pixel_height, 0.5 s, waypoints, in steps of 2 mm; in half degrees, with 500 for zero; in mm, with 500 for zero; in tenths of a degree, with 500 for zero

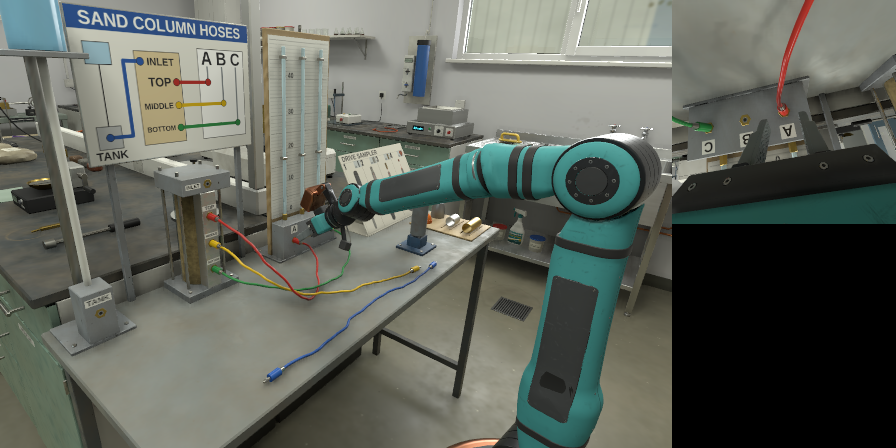R -67 457 1099, -61 62 49, -63 0 -78, 41. Base. Camera 1371, 1 36 93, 100 -4 0

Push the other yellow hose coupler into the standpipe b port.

R314230464499509499488 B500500500
